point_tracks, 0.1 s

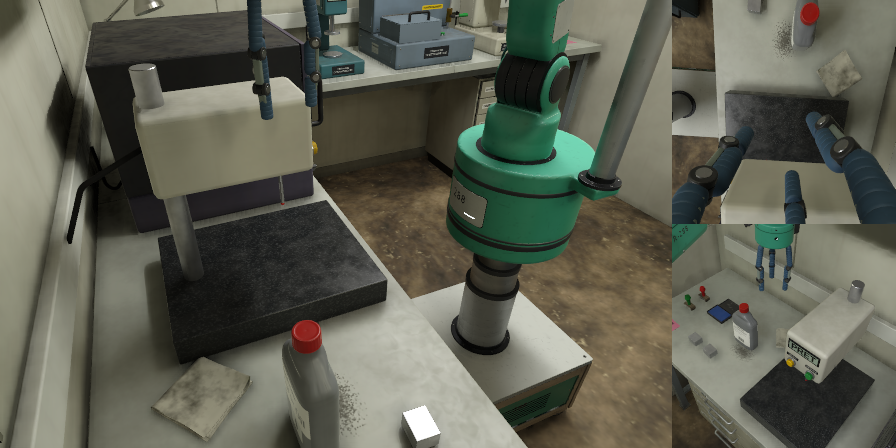R -73 -167 600, 1 82 57, -36 53 -76, 64. Camera 1529, -1 -83 -56
0: (271.3, -3.2, 0.532)
1: (293.5, 87.3, 0.632)
2: (264.7, 107.7, 0.568)

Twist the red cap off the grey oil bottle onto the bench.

0: (276.6, 7.0, 0.510)
1: (303.0, 100.1, 0.608)
2: (264.6, 120.8, 0.548)
